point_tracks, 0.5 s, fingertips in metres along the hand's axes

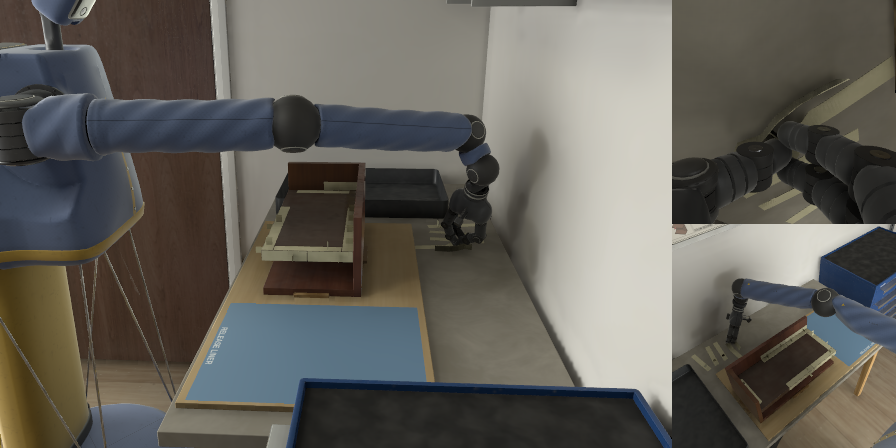R 336 38 1683, -4 64 77, -79 -49 36, 0, tips 0 -6 175, 15 4 176, -15 5 177. Base. Camera 649, 0 -94 -34
0: (469.1, 208.1, 1.591)
1: (462.9, 239.1, 1.680)
2: (456.5, 235.4, 1.687)
3 thumb: (0.000, -0.006, 0.175)
4 index: (0.015, 0.004, 0.176)
5 middle: (-0.015, 0.005, 0.177)
base: (0.000, 0.000, 0.000)

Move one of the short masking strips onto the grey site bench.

0: (468.4, 208.2, 1.590)
1: (462.3, 239.2, 1.679)
2: (455.9, 235.5, 1.686)
3 thumb: (0.000, -0.001, 0.173)
4 index: (0.015, 0.001, 0.174)
5 middle: (-0.015, 0.002, 0.175)
